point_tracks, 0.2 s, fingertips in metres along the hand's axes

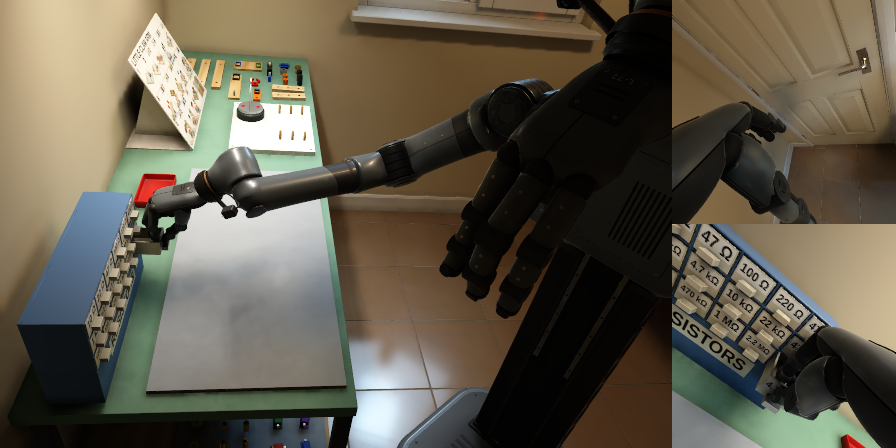R -354 26 1059, -38 75 53, -91 -23 -33, 0, tips 16 40 123, 24 53 125, 6 53 124, -13 42 57. L 135 12 390, -10 79 61, 75 -34 57, 96, tips 17 13 122, 29 -106 123, 6 -107 125, -18 -107 121. Camera 812, 11 -79 -61
0: (173.7, 189.2, 0.995)
1: (165.7, 236.9, 1.062)
2: (155.6, 234.8, 1.056)
3 thumb: (0.016, 0.040, 0.123)
4 index: (0.024, 0.053, 0.125)
5 middle: (0.006, 0.053, 0.124)
6 ring: (-0.013, 0.042, 0.057)
10: (576.7, 86.5, 0.318)
11: (554.4, 213.0, 0.423)
12: (468.0, 268.6, 0.357)
13 thumb: (0.017, 0.013, 0.122)
14 index: (0.029, -0.106, 0.123)
15 middle: (0.006, -0.107, 0.125)
16 ring: (-0.018, -0.107, 0.121)

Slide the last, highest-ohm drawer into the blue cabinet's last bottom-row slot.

0: (178.0, 190.9, 0.994)
1: (165.0, 236.5, 1.061)
2: (155.1, 233.4, 1.054)
3 thumb: (0.017, 0.044, 0.121)
4 index: (0.024, 0.051, 0.124)
5 middle: (0.006, 0.051, 0.123)
10: (576.8, 86.5, 0.318)
11: (554.5, 212.9, 0.423)
12: (468.2, 268.6, 0.357)
